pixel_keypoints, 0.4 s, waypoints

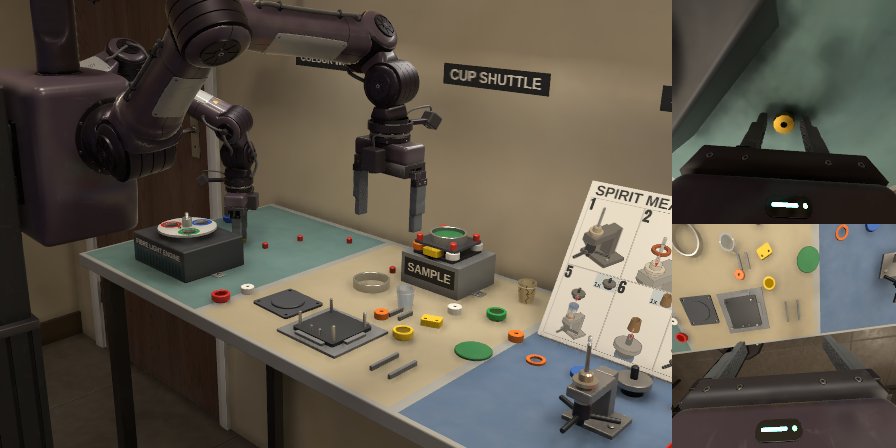R 82 -15 1228, -1 95 31, 67 24 -71, 110. L -232 34 1862, -2 95 31, 10 -31 95, 47. Base. Camera 1485, 1 -95 -31

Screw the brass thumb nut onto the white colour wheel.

L403448500405517488404521512 B500500500
